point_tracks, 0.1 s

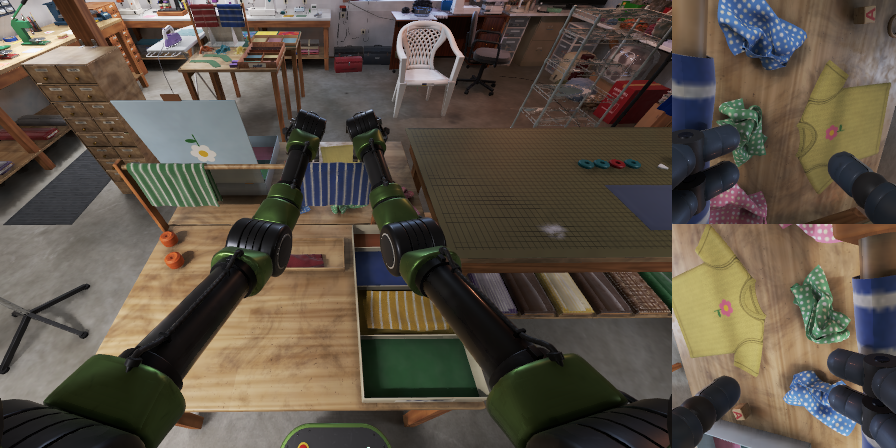R 79 -260 916, 2 24 97, -5 97 -24, 50, tips 0 -34 145, 12 33 146, -12 33 147. L -79 -260 915, -3 24 97, -5 -97 24, 50, tips 0 34 146, 12 -33 146, -12 -33 147. Base. Head 0 48. Camera 881, 0 -67 -75
0: (360.3, 127.0, 0.800)
1: (358.2, 138.6, 0.925)
2: (357.6, 156.8, 0.908)
3: (0.000, -0.034, 0.145)
4: (0.012, 0.033, 0.146)
5: (-0.012, 0.033, 0.147)
10: (309.8, 127.0, 0.799)
11: (311.8, 138.6, 0.923)
12: (312.3, 156.9, 0.906)
13: (0.000, 0.034, 0.146)
14: (0.012, -0.033, 0.146)
15: (-0.012, -0.033, 0.147)
base: (0.000, 0.000, 0.000)
head: (-0.001, 0.837)

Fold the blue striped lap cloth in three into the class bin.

0: (360.5, 129.9, 0.805)
1: (358.3, 141.1, 0.930)
2: (357.7, 159.1, 0.913)
4: (0.012, 0.034, 0.146)
10: (310.1, 129.7, 0.804)
11: (312.0, 140.8, 0.929)
12: (312.6, 159.1, 0.912)
15: (-0.012, -0.033, 0.146)
head: (-0.004, 0.837)
